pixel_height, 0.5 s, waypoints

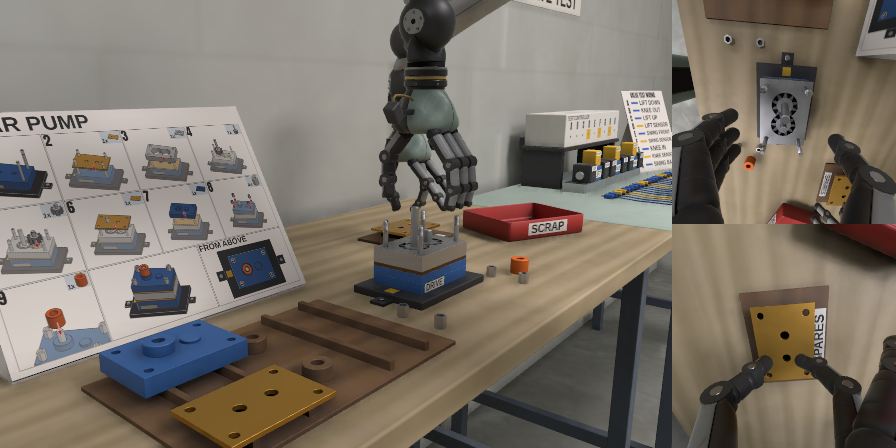R 136 217 1179, 0 100 -1, 74 0 -67, 24, tips 0 -22 145, 23 103 129, 0 20 147, -23 102 129. L 125 143 866, 0 100 0, -75 0 67, 102, tips 0 61 145, 23 -59 147, 0 -59 147, -23 -59 147. Base. Camera 287, 0 21 98, 100 1 0

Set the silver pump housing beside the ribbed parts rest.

R404203069500500500501t500499500i500500500m500500500r500500500 L420245064500500500501t500500500i500500500m500500500r500500500 B500500500
